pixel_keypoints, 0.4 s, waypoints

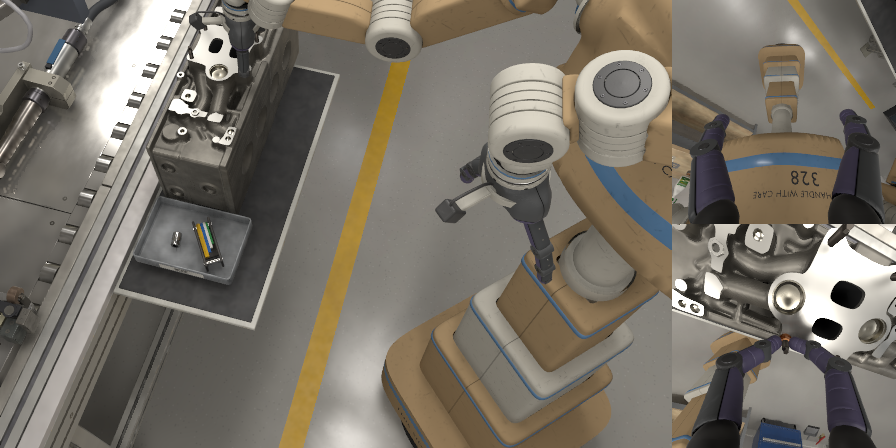R -171 -294 1297, -7 45 89, -8 -89 44, 7, tips 0 -10 145, 0 13 145. L 194 -2 797, 14 38 92, -50 -77 39, 126, tips 0 75 146, 0 -74 147. Camera 2117, 2 -47 -88

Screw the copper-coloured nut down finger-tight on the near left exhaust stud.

R406196501406270502411258500t500509496i500487495 L677428500
